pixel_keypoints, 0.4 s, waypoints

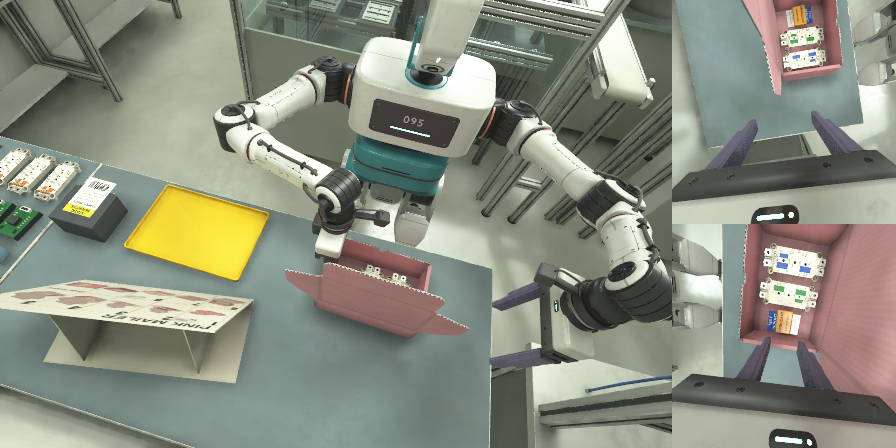R -5 85 805, -4 55 84, -28 80 -54, 49. L 308 203 653, -30 46 83, 29 -79 54, 100. Base. Camera 1701, 8 -53 -84

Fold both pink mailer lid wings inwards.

R442483450462507460448558444 L714637500 B500500500
